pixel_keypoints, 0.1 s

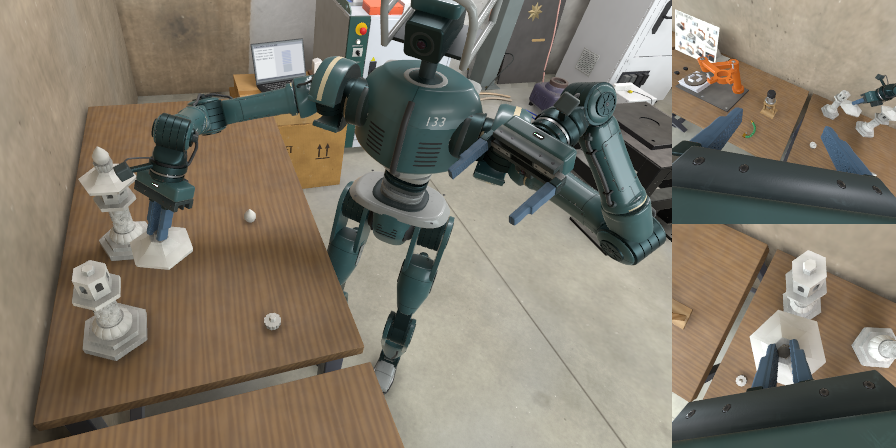R -361 15 872, -30 88 37, -84 -43 34, 17. L 222 -48 641, -76 65 -6, -56 -61 57, 110. Base. Camera 1770, 10 -72 -69

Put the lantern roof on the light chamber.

R305424455297511461292503456 L705374500616416500682489500 B500500500
